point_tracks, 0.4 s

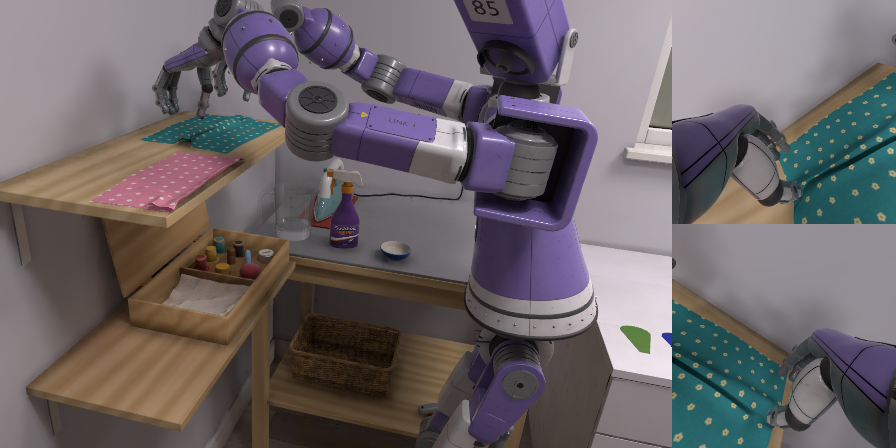R -237 -305 1277, -14 90 41, -95 -24 20, 47, tips 14 17 125, 22 77 126, 3 80 126, -13 83 122. L -295 -228 1091, -15 90 42, 95 24 -19, 42, tips 15 -18 125, 22 -76 126, 3 -74 126, -13 -78 122. Base. Camera 676, 6 -92 -40
0: (236.4, 37.9, 1.228)
1: (246.0, 94.4, 1.271)
2: (219.8, 88.8, 1.284)
3: (0.014, 0.017, 0.125)
4: (0.022, 0.077, 0.126)
5: (0.003, 0.080, 0.126)
6: (-0.013, 0.083, 0.122)
10: (188.3, 45.3, 1.040)
11: (200.3, 111.0, 1.085)
12: (172.2, 104.6, 1.096)
13: (0.015, -0.018, 0.125)
14: (0.022, -0.076, 0.126)
15: (0.003, -0.074, 0.126)
16: (-0.013, -0.078, 0.122)
base: (0.000, 0.000, 0.000)

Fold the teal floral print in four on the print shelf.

0: (236.0, 39.9, 1.229)
1: (248.7, 96.6, 1.270)
2: (218.3, 90.8, 1.286)
3: (0.015, 0.011, 0.124)
4: (0.021, 0.083, 0.125)
5: (0.004, 0.083, 0.125)
6: (-0.013, 0.084, 0.121)
10: (188.3, 47.4, 1.041)
11: (203.1, 113.2, 1.084)
12: (172.1, 106.9, 1.098)
13: (0.015, -0.016, 0.125)
14: (0.021, -0.079, 0.125)
15: (0.004, -0.079, 0.125)
16: (-0.013, -0.079, 0.122)
